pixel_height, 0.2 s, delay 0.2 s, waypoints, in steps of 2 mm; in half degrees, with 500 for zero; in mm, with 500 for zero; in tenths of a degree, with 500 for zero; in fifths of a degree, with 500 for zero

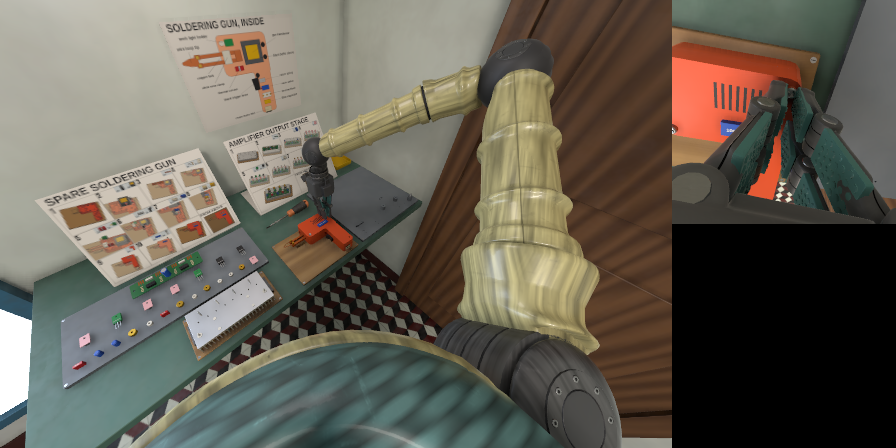R -44 581 607, 8 99 -12, 83 0 56, 8. Base. Head -27 47. Camera 1454, 0 73 68, 100 0 0

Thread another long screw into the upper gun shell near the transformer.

R320212435500603499492 B500500500 E501500
